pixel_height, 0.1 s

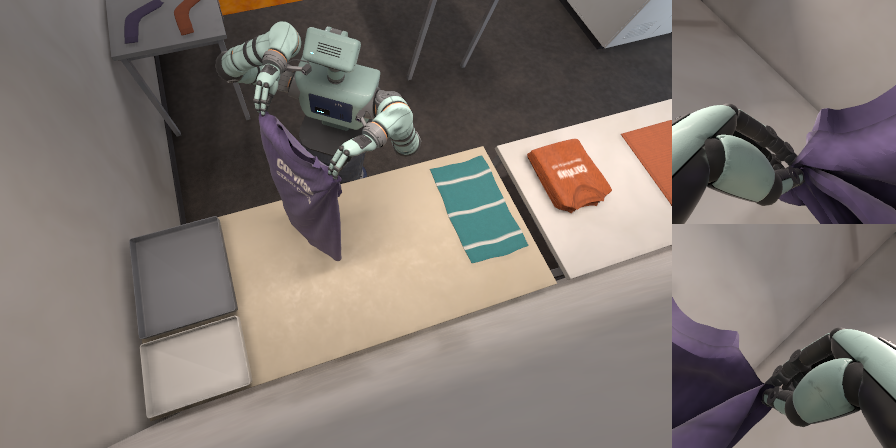R -175 697 571, -25 70 -67, -24 -71 -66, 0, tips 16 38 103, 19 49 106, 5 41 103. L 16 698 390, -50 70 -50, 50 71 50, 0, tips 14 -36 103, 18 -49 106, 2 -47 105. Base. Camera 1430, 2 94 34, 100 -3 0

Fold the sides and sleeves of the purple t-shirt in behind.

R262110732500500500500t502528483i496474487m500493496 L334172731500500500500t503471483i498525487m502510495 B460551489
